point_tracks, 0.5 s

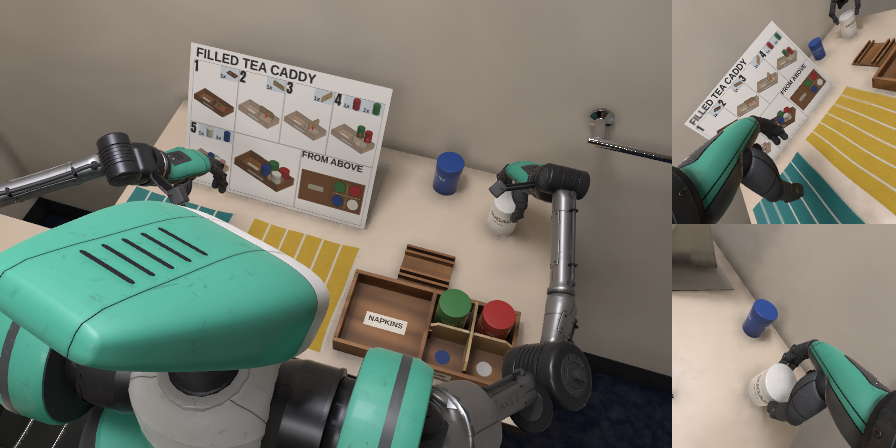R 348 -42 1232, 1 57 82, -13 -81 57, 51, tips 15 13 124, 24 80 125, 7 78 125, -10 41 59, -21 40 54. L -243 -45 1112, 0 56 83, -63 64 -43, 70, tips 15 -4 125, 24 -89 125, 6 -89 126, -10 -41 66, -22 -39 60. Base. Camera 1072, 0 -57 -82
0: (523.5, 163.1, 1.134)
1: (514.1, 216.5, 1.212)
2: (503.7, 188.3, 1.252)
3: (0.015, 0.013, 0.124)
4: (0.024, 0.080, 0.125)
5: (0.007, 0.078, 0.125)
6: (-0.010, 0.041, 0.059)
7: (-0.021, 0.040, 0.054)
10: (187.1, 154.8, 1.013)
11: (182.1, 214.0, 1.093)
12: (218.3, 183.1, 1.132)
13: (0.015, -0.004, 0.125)
14: (0.024, -0.089, 0.125)
15: (0.006, -0.089, 0.126)
16: (-0.010, -0.041, 0.066)
17: (-0.022, -0.039, 0.060)
base: (0.000, 0.000, 0.000)

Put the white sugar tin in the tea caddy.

0: (529.4, 154.3, 1.076)
1: (518.8, 207.5, 1.158)
2: (508.4, 184.5, 1.190)
3: (0.016, 0.026, 0.123)
4: (0.024, 0.073, 0.125)
5: (0.006, 0.071, 0.123)
6: (-0.010, 0.042, 0.057)
7: (-0.021, 0.041, 0.051)
10: (186.9, 154.8, 1.013)
11: (182.0, 214.0, 1.093)
12: (218.2, 183.2, 1.132)
14: (0.024, -0.088, 0.125)
16: (-0.010, -0.041, 0.065)
17: (-0.021, -0.039, 0.060)
